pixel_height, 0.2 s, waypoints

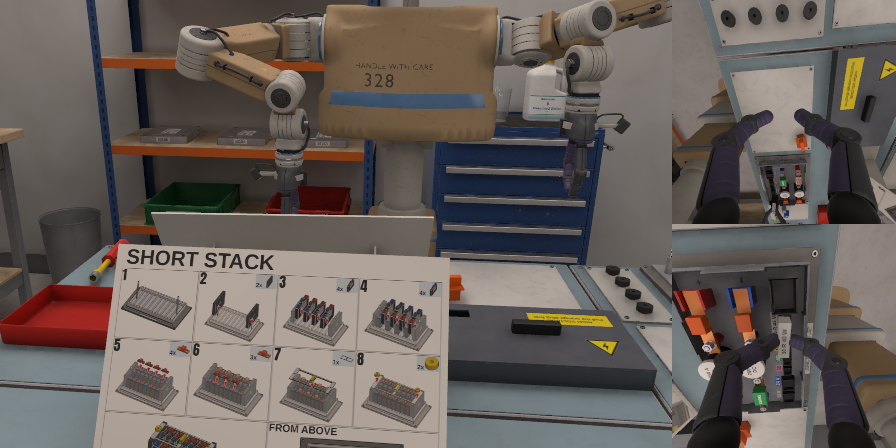R -98 448 1300, 0 100 4, 18 -4 98, 7, tips 0 -12 145, 0 12 146. L 460 311 1153, 0 100 0, -13 0 -99, 24, tips 0 20 146, 0 -20 146. Base. Camera 537, 0 32 95, 100 -1 0

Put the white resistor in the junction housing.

R295240057500490500493t500527483i500459471 L570187226501501501499t500500500i500500500 B500501500
